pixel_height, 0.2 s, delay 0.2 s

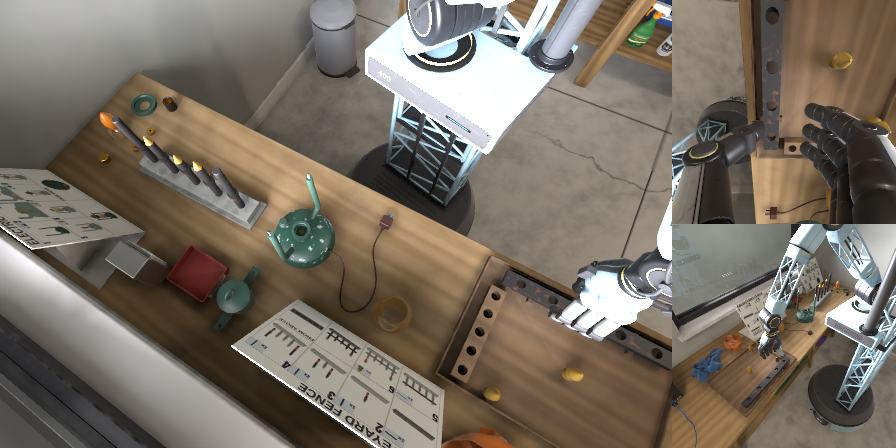R 465 825 126, -3 100 -3, -51 -4 -86, 49, tips 0 -37 176, 30 35 178, 0 35 178, -30 35 178. Base. Camera 974, -6 93 36, 100 6 0

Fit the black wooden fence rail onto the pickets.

R593312100499500499501t500500500i500500500m500500500r500500500
